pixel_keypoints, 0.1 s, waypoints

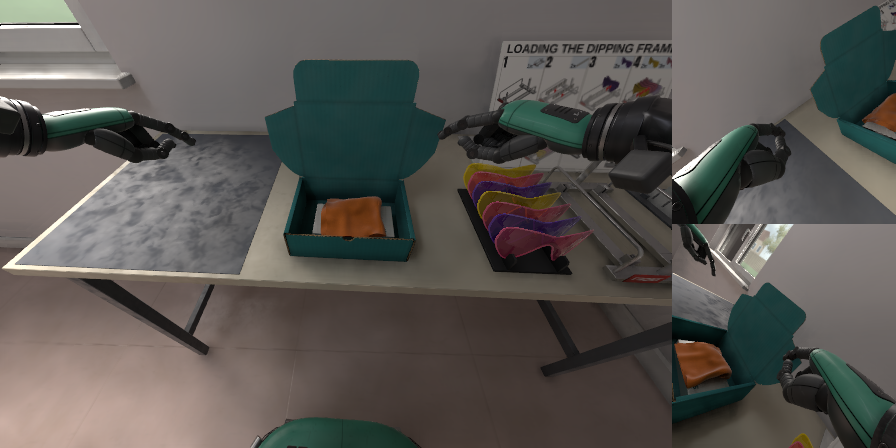R 221 -101 383, -25 30 92, -54 -83 13, 0, tips 33 78 95, 29 110 121, 5 40 64, -10 38 59, -22 37 54. L -286 -92 392, 28 47 84, -26 87 -41, 0, tips 33 -78 95, 29 -110 121, 5 -40 64, -10 -38 58, -22 -38 55. Base. Head 3 34. Camera 392, -1 -67 -74

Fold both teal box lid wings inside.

R724326516646415511638401511t500500500i500501500m500500500r500500500l500500501 L262321534338420532343406529t500499500i500500500m500500500r500500500l500500500 B500500500 E505499
